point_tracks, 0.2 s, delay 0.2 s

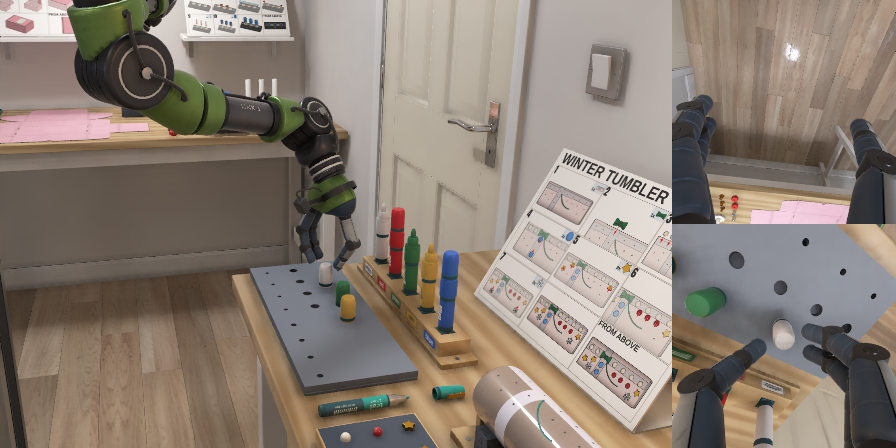R -16 58 1237, -8 92 37, -79 -29 54, 34, tips 0 -26 145, 12 25 147, -12 26 147. L -524 -358 1842, -2 94 33, -93 10 -35, 126, tips 0 75 145, 12 -74 147, -12 -74 147. Base. Camera 519, 2 -94 -33
0: (331.4, 192.0, 1.192)
1: (337.9, 260.9, 1.223)
2: (313.9, 251.3, 1.251)
3: (0.000, -0.026, 0.145)
4: (0.012, 0.025, 0.147)
5: (-0.012, 0.026, 0.147)
10: (131.9, 39.2, 1.803)
11: (106.1, 87.3, 1.817)
12: (163.6, 85.5, 1.867)
13: (0.000, 0.075, 0.145)
14: (0.012, -0.074, 0.147)
15: (-0.012, -0.074, 0.147)
base: (0.000, 0.000, 0.000)

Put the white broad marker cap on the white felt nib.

0: (331.3, 198.6, 1.196)
1: (337.8, 267.1, 1.226)
2: (314.0, 257.4, 1.255)
10: (131.9, 39.2, 1.802)
11: (106.1, 87.2, 1.817)
12: (163.5, 85.5, 1.867)
